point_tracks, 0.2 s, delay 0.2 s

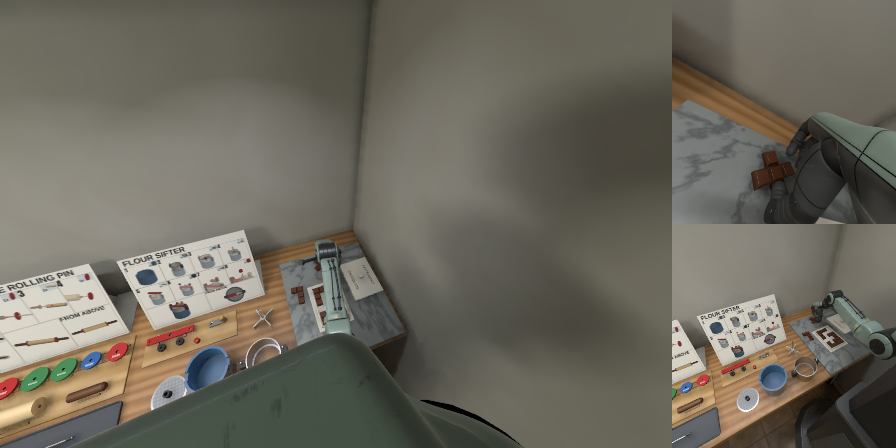R -62 171 1028, 0 68 73, -12 -73 68, 29, tips 22 23 129, 22 89 130, 8 52 89, -13 48 79. Base. Head 67 47. Camera 916, 0 -68 -74
0: (320.0, 244.2, 0.940)
1: (321.8, 264.7, 1.011)
2: (321.0, 255.8, 1.044)
3: (0.022, 0.023, 0.129)
4: (0.022, 0.089, 0.130)
5: (0.008, 0.052, 0.089)
6: (-0.013, 0.048, 0.079)
base: (0.000, 0.000, 0.000)
head: (1.176, 0.828)

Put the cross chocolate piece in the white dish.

0: (320.3, 245.7, 0.946)
1: (321.9, 266.0, 1.018)
2: (321.1, 257.0, 1.050)
3: (0.022, 0.022, 0.129)
5: (0.008, 0.053, 0.089)
6: (-0.013, 0.048, 0.080)
head: (1.174, 0.828)
